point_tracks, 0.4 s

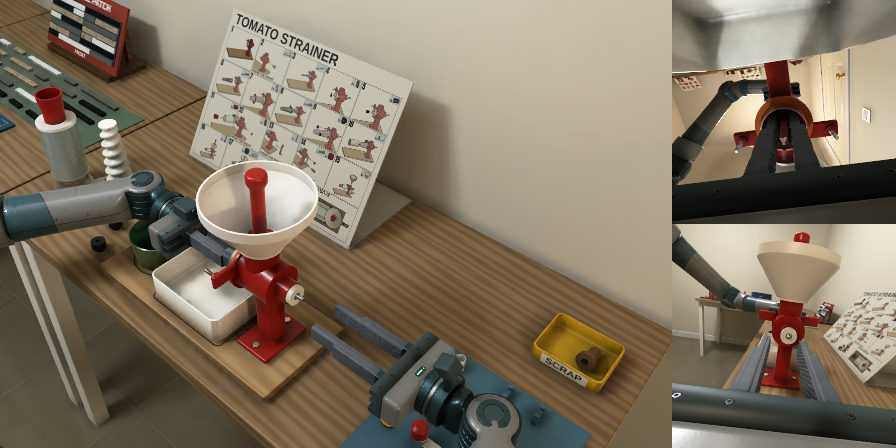R -6 143 953, -76 -44 49, 65 -48 58, 39. L -140 62 1054, 75 44 -49, 66 -48 59, 18. Base. Camera 888, 2 -76 -65
0: (398.4, 369.0, 0.894)
1: (316.8, 335.3, 0.936)
2: (344.3, 311.7, 0.970)
10: (196.5, 228.9, 1.113)
11: (255.0, 256.4, 1.065)
12: (237.5, 268.6, 1.043)
base: (0.000, 0.000, 0.000)

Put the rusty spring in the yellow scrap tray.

0: (353.1, 371.1, 0.838)
1: (269.7, 334.2, 0.881)
2: (298.7, 310.9, 0.913)
10: (168.2, 210.7, 1.147)
11: (219.6, 239.2, 1.094)
12: (210.1, 245.4, 1.082)
